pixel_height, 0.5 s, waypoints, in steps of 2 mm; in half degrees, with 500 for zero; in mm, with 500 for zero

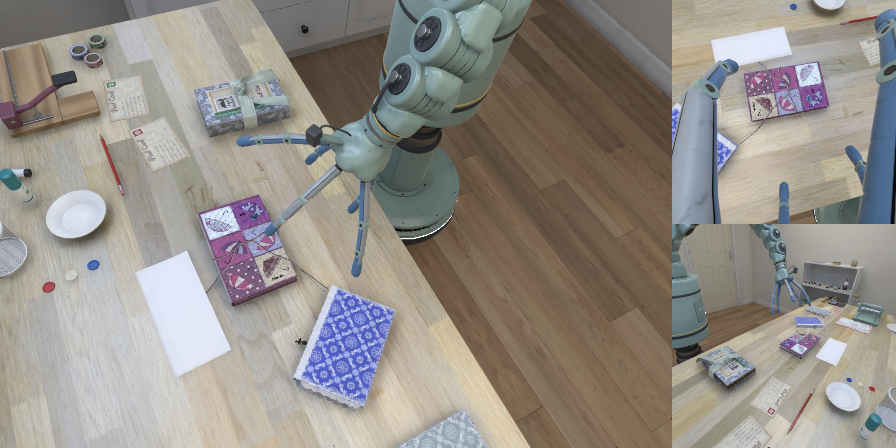R 5 668 425, -49 87 -8, 54 37 76, 182, tips 0 -100 191, 138 -45 165, 59 81 192, -59 81 192, -138 -45 165. Camera 1574, 7 86 50, 100 -8 0

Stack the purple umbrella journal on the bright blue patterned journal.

R252201423487543450500t500500500i500500500m500500500l500500500
